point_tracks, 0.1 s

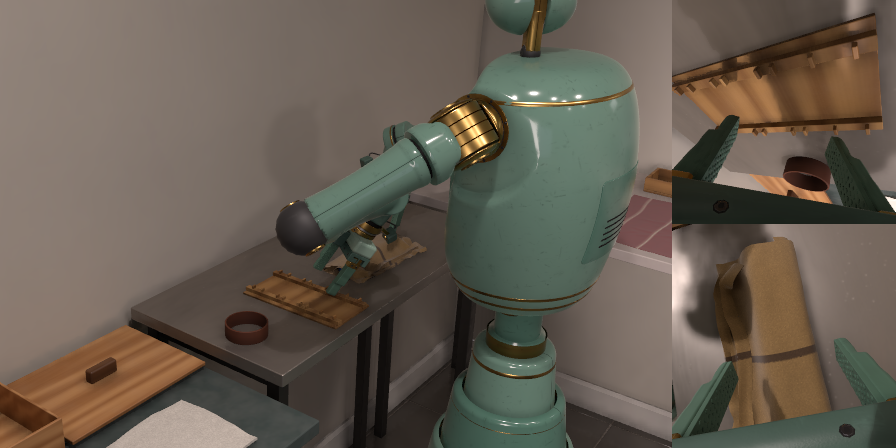R 87 6 2007, -30 95 1, -80 -26 55, 88. L -19 107 1771, -56 78 29, 31 52 -79, 79. Base. Camera 1728, 3 -92 -40
0: (388.4, 175.8, 2.006)
1: (392.3, 231.6, 1.978)
2: (354.0, 219.6, 2.037)
10: (359.0, 229.8, 1.736)
11: (333.1, 289.5, 1.732)
12: (318.5, 261.9, 1.810)
base: (0.000, 0.000, 0.000)

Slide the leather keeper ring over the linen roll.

0: (388.1, 176.2, 2.008)
1: (391.2, 231.8, 1.979)
2: (353.0, 219.5, 2.037)
10: (347.2, 245.9, 1.698)
11: (307.4, 301.1, 1.686)
12: (302.1, 268.7, 1.780)
